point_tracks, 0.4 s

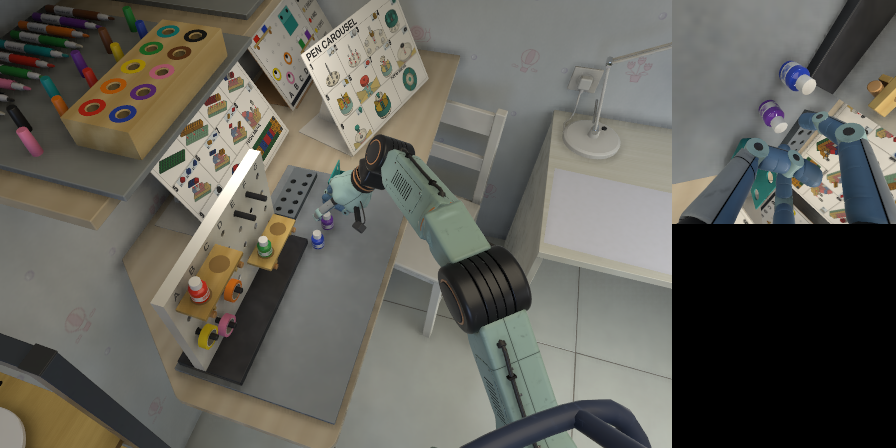R -17 -30 1131, -48 39 78, -81 -54 -23, 40, tips 0 29 102, 24 14 147, -24 14 147. Camera 938, -4 -62 -78
0: (353.9, 186.8, 1.037)
1: (338.1, 217.2, 1.138)
2: (317.0, 203.1, 1.124)
3: (0.000, 0.029, 0.102)
4: (0.024, 0.014, 0.147)
5: (-0.024, 0.014, 0.147)

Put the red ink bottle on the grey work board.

0: (347.4, 190.9, 0.955)
1: (331.0, 223.3, 1.055)
2: (307.8, 208.2, 1.041)
4: (0.025, 0.014, 0.147)
